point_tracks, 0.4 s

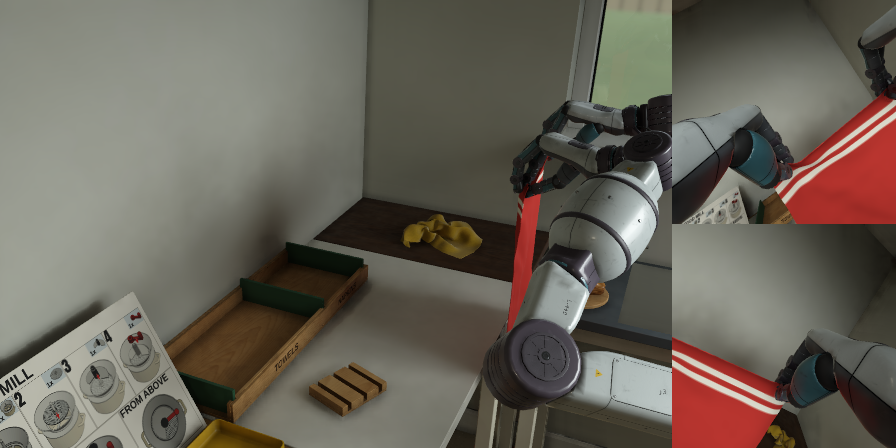R 475 -167 1678, -55 59 59, -67 -73 11, 0, tips 22 47 154, 30 63 155, 5 64 155. L 371 -77 1473, -50 56 66, 62 77 -18, 0, tips 20 -45 154, 30 -61 154, 6 -61 155. Base. Camera 1803, 1 -91 -41
0: (588.8, 111.4, 1.606)
1: (551.5, 151.0, 1.677)
2: (545.2, 144.5, 1.679)
3: (0.022, 0.047, 0.154)
4: (0.030, 0.063, 0.155)
5: (0.005, 0.064, 0.155)
10: (568.2, 144.9, 1.394)
11: (528.1, 187.2, 1.471)
12: (521.4, 179.5, 1.475)
13: (0.020, -0.045, 0.154)
14: (0.030, -0.061, 0.154)
15: (0.006, -0.061, 0.155)
base: (0.000, 0.000, 0.000)

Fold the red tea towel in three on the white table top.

0: (565.1, 118.0, 1.634)
1: (529.4, 156.8, 1.704)
2: (523.3, 150.4, 1.706)
3: (0.023, 0.067, 0.148)
4: (0.029, 0.051, 0.150)
5: (0.006, 0.058, 0.152)
10: (541.6, 151.2, 1.420)
11: (503.7, 192.7, 1.498)
12: (497.1, 185.1, 1.501)
13: (0.023, -0.061, 0.148)
14: (0.029, -0.051, 0.150)
15: (0.006, -0.055, 0.152)
